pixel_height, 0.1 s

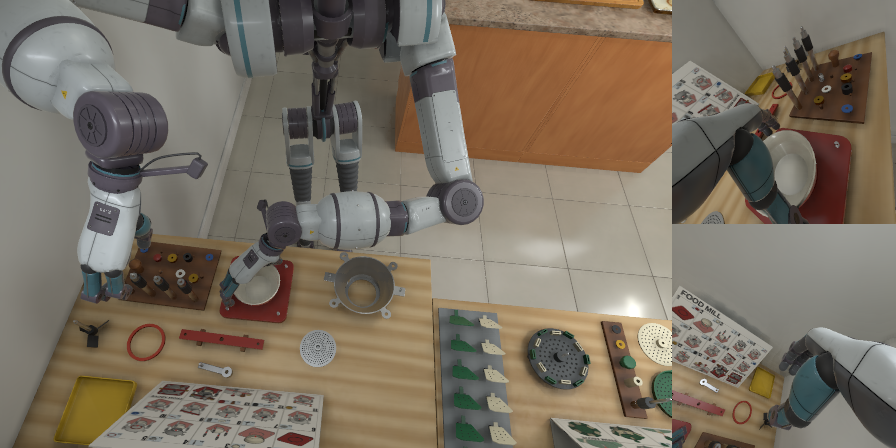R -321 611 267, -22 97 8, -26 2 -96, 65, tips 22 14 153, 33 97 155, 9 101 155. L -198 1046 415, 2 100 1, 77 -2 64, 119, tips 23 29 143, 30 -143 145, 6 -141 148. Base. Camera 1113, 3 87 50, 100 -3 0

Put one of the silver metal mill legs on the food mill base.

R140272443499513499483t500509500i500493500m500489500 L252279067500500500500t497499501i500499499m500497499 B500500500
